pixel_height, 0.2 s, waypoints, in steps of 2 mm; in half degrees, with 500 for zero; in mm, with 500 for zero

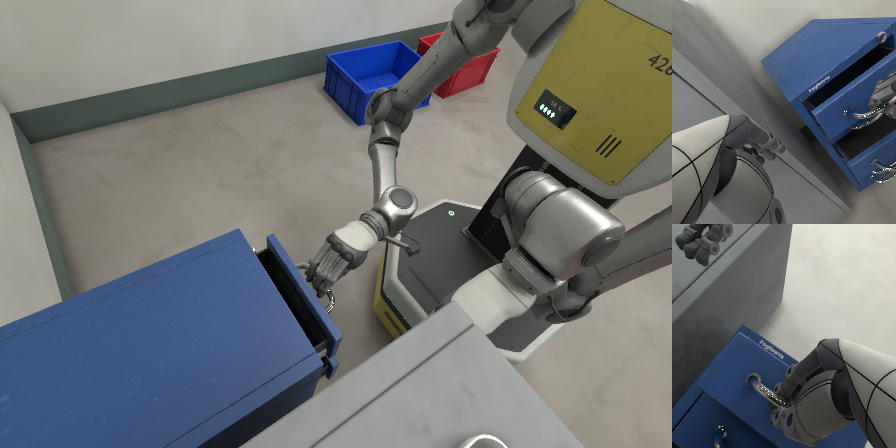R 51 615 320, -55 64 -54, -46 -77 -45, 0, tips 18 47 133, 26 57 134, 7 48 132, -11 52 130. L 231 516 210, 0 100 0, 83 0 56, 104, tips 9 10 133, 25 -112 135, 6 -113 135, -11 -113 131. Camera 1160, 10 79 61, 99 -13 0

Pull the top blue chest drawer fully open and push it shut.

R302296275501500500500t504537477i495481490m498494496r500498499 L442328322500500500500
